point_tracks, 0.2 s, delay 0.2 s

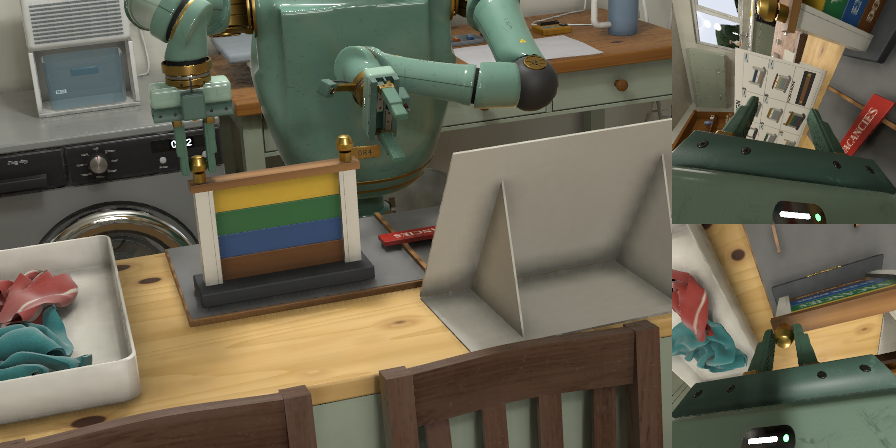R -197 -85 1602, 6 93 35, 97 -14 18, 27. L 98 -140 1755, 26 60 -76, -1 79 62, 69. Camera 1550, -7 -93 -35
0: (187.7, 81.6, 1.560)
1: (180.8, 165.7, 1.598)
2: (213.2, 161.5, 1.607)
10: (375.2, 94.7, 1.846)
11: (396.0, 157.2, 1.782)
12: (398.8, 109.9, 1.727)

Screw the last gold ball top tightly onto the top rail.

0: (187.7, 81.9, 1.560)
1: (176.6, 167.2, 1.594)
2: (217.2, 160.6, 1.611)
10: (375.2, 94.6, 1.846)
11: (396.0, 157.1, 1.782)
12: (398.8, 109.8, 1.727)
